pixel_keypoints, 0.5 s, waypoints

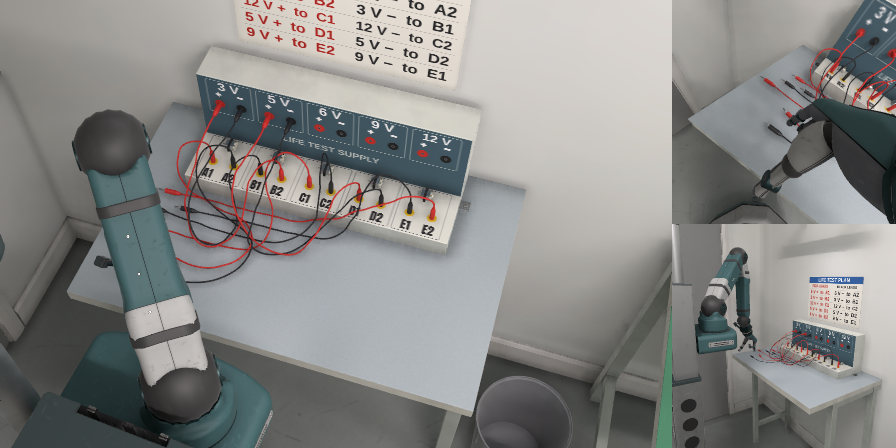R -371 109 1665, -32 64 70, 17 -69 71, 72, tips 15 -12 123, 15 106 123, 7 44 74. Base. Camera 1517, 0 -55 -83

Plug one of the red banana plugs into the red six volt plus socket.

R327503503311575513321536500t500515502i501476490m500500500 B500500500
